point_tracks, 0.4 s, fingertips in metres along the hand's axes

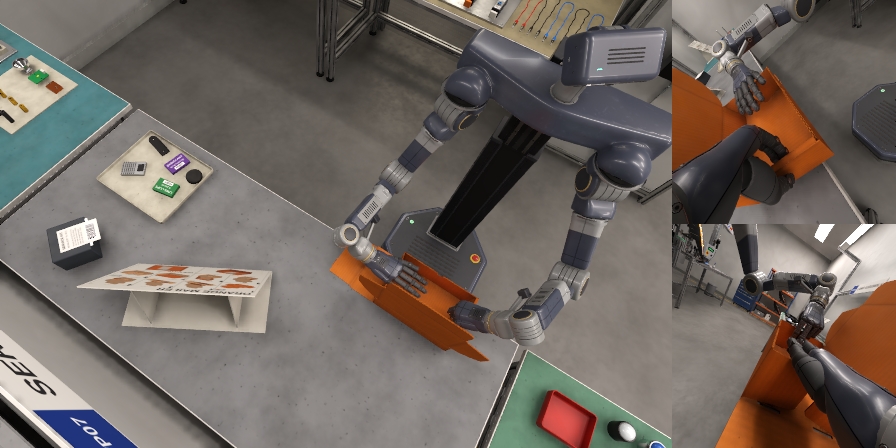R 201 168 1230, 40 52 75, 72 32 -61, 28, tips 49 105 74, 26 144 96, 4 154 102, -17 145 97, -40 123 85. L 378 284 1145, 2 49 87, 82 49 -29, 8, tips 15 -36 123, 23 -60 124, 6 -60 123, -10 -44 56, -22 -41 53. Base. Camera 1183, 5 -43 -90
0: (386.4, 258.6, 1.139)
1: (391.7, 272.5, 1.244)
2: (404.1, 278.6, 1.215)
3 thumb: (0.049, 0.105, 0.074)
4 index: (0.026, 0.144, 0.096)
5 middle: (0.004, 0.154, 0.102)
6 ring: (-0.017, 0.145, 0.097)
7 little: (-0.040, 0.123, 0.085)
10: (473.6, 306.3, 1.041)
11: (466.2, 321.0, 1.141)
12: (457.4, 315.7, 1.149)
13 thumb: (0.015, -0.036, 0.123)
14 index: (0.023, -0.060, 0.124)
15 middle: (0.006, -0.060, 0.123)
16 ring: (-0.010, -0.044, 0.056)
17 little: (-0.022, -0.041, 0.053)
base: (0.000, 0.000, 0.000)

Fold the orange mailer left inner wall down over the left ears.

0: (385.6, 259.5, 1.147)
1: (391.4, 272.7, 1.252)
2: (403.8, 279.0, 1.222)
3 thumb: (0.050, 0.105, 0.075)
4 index: (0.027, 0.143, 0.097)
5 middle: (0.004, 0.153, 0.101)
10: (483.8, 313.4, 1.034)
11: (465.8, 321.1, 1.143)
12: (460.2, 317.1, 1.145)
13 thumb: (0.020, -0.074, 0.102)
14 index: (0.021, -0.048, 0.119)
15 middle: (0.005, -0.050, 0.119)
16 ring: (-0.010, -0.043, 0.056)
17 little: (-0.022, -0.042, 0.051)
base: (0.000, 0.000, -0.001)
